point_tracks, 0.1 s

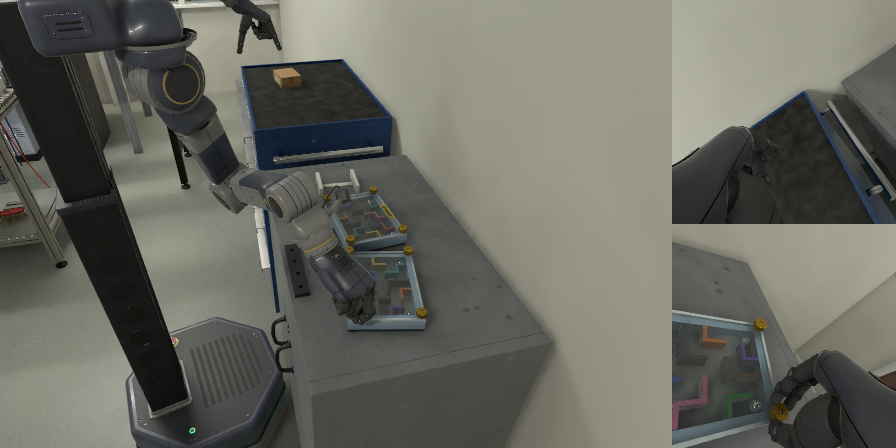R 29 156 781, 0 80 60, 79 37 -49, 14, tips 14 32 124, 25 59 126, 6 62 125, -10 43 56, -22 41 51. L -221 -512 1253, 0 80 60, -94 20 -27, 71, tips 15 12 123, 15 -104 124, 6 -44 74, -10 -41 66, -21 -39 60. Base. Camera 643, 0 -80 -60
0: (352.4, 259.4, 0.709)
1: (343.5, 304.7, 0.789)
2: (358.5, 313.4, 0.773)
3: (0.014, 0.032, 0.124)
4: (0.025, 0.059, 0.126)
5: (0.006, 0.062, 0.125)
6: (-0.010, 0.043, 0.056)
7: (-0.022, 0.041, 0.051)
10: (254.5, 1.2, 1.181)
11: (243.4, 48.4, 1.240)
12: (274.4, 45.6, 1.265)
13: (0.015, 0.012, 0.123)
14: (0.015, -0.104, 0.124)
15: (0.006, -0.044, 0.074)
16: (-0.010, -0.041, 0.066)
17: (-0.021, -0.039, 0.060)
base: (0.000, 0.000, 0.000)

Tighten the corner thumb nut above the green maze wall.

0: (352.1, 259.9, 0.709)
1: (341.8, 304.5, 0.791)
2: (359.5, 314.7, 0.771)
3: (0.014, 0.029, 0.124)
4: (0.025, 0.063, 0.126)
5: (0.006, 0.066, 0.125)
6: (-0.010, 0.042, 0.056)
7: (-0.021, 0.041, 0.051)
13: (0.015, 0.013, 0.123)
14: (0.015, -0.106, 0.124)
15: (0.006, -0.044, 0.075)
